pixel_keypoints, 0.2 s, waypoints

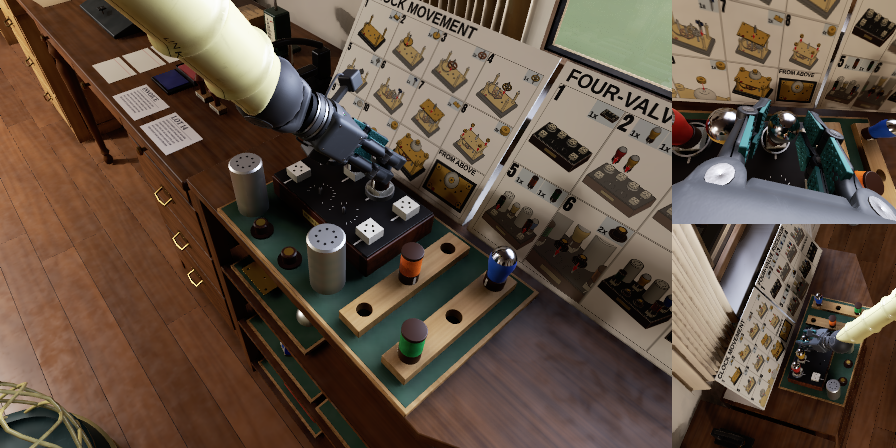R 70 -106 730, 67 25 70, 42 66 -63, 46. Camera 596, -1 -68 -73

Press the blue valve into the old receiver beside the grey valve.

R491346490
